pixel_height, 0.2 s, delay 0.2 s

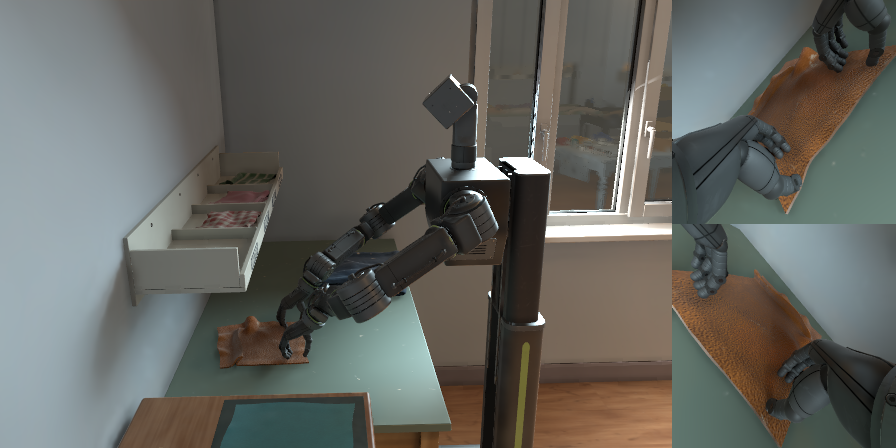R -152 852 1635, 0 100 0, -97 0 -24, 30, tips 13 18 104, 17 60 105, 3 61 105, -11 61 102, -23 63 92. L -128 852 1466, 0 100 1, 98 1 -20, 30, tips 12 -18 104, 18 -61 105, 3 -61 105, -11 -60 102, -23 -63 92. Base. Camera 867, -1 31 95, 100 2 0

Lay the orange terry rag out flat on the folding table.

R300326012500507499501t501499500i501500499m500500500r500500500l500500500 L301355012499508500490t501492499i500503499m500502500r500504500l500505500 B500500500
